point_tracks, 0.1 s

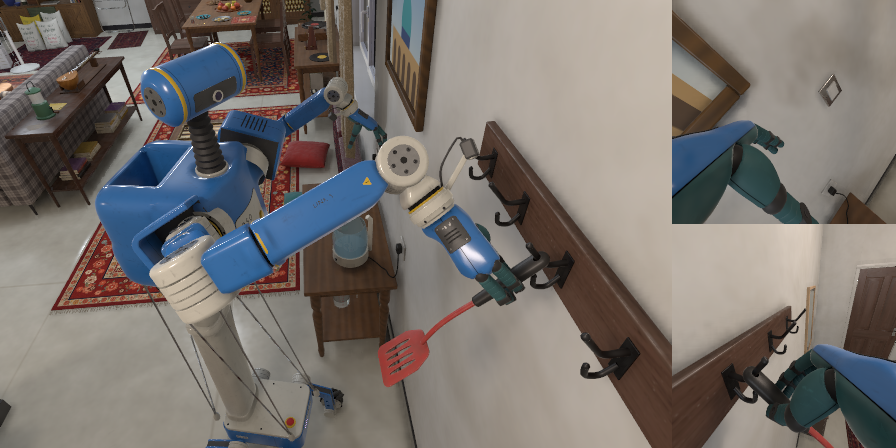R 243 77 581, 71 50 50, 7 65 -76, 18, tips 15 29 124, 21 61 125, 4 62 125. L 108 -277 1470, 4 76 65, -99 -7 14, 96, tips 15 12 123, 21 -106 124, 4 -106 125. Base. Camera 1518, -4 -76 -65
0: (460.0, 236.4, 0.521)
1: (502.4, 268.1, 0.595)
2: (512.8, 288.1, 0.566)
3: (0.015, 0.029, 0.124)
4: (0.021, 0.061, 0.125)
5: (0.004, 0.062, 0.125)
10: (365.7, 114.1, 1.392)
11: (349.3, 144.7, 1.478)
12: (381.7, 146.1, 1.462)
13: (0.015, 0.012, 0.123)
14: (0.021, -0.106, 0.124)
15: (0.004, -0.106, 0.125)
base: (0.000, 0.000, 0.000)

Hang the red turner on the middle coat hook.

0: (460.9, 237.9, 0.523)
1: (505.2, 272.5, 0.591)
2: (511.5, 284.8, 0.574)
3: (0.020, 0.057, 0.113)
4: (0.021, 0.044, 0.119)
5: (0.005, 0.052, 0.121)
10: (365.9, 114.1, 1.392)
11: (349.4, 144.7, 1.478)
12: (381.8, 146.1, 1.462)
